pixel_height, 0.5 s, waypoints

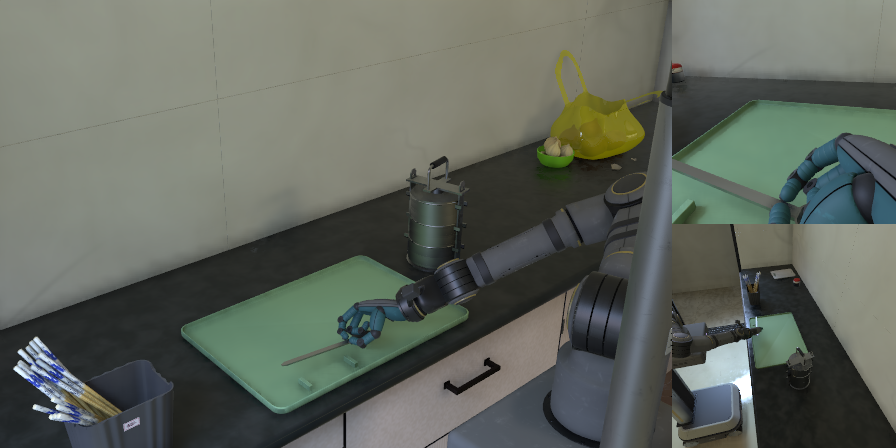R 17 775 1152, -57 67 -48, -64 0 77, 0, tips 15 35 89, 15 53 91, 5 38 53. Base. Camera 819, 0 43 90, 100 1 0

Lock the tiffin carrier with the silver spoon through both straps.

R375326061500517499501t500504498i500497498m500500501 B500500500
